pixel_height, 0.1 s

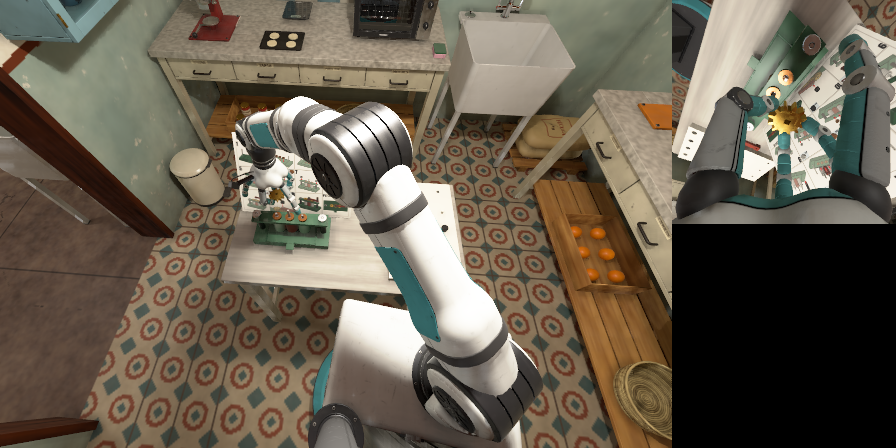R -184 719 513, 1 100 0, 36 0 93, 43, tips 0 -24 146, 89 -29 145, 19 26 146, -19 26 146, -89 -29 145. Base. Camera 925, 0 87 50, 100 0 0

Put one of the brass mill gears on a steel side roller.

R275201164501497501485t500509496i501499500m487492494r512493495l500500500 B500500500
